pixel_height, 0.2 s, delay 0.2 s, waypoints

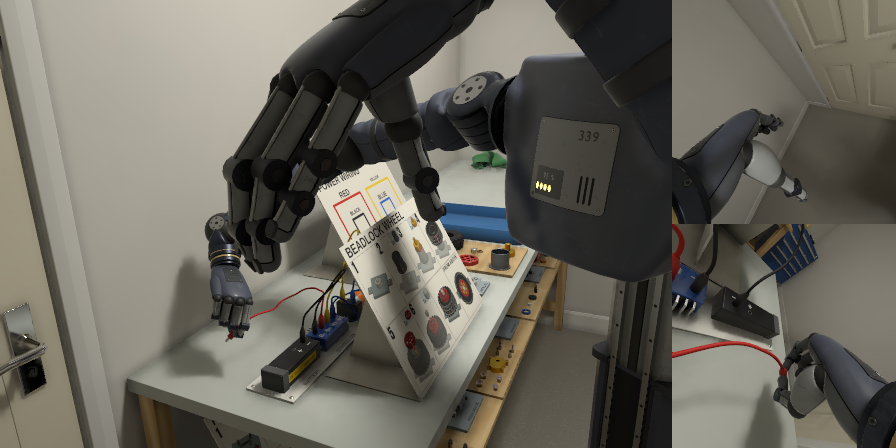R -226 533 968, -21 94 -26, 51 -12 -85, 1, tips 18 34 106, 19 56 109, 6 45 62, -10 43 56, -22 42 51. L 2 98 311, 0 100 0, 89 0 45, 96, tips 15 12 123, 21 -106 124, 4 -106 125, -13 -107 122, -28 -104 102. Camera 600, -1 31 95, 100 4 0

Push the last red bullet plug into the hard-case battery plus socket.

R247329084515509469499t501507497i501492495m500499501r500500500l501499501 L346219502
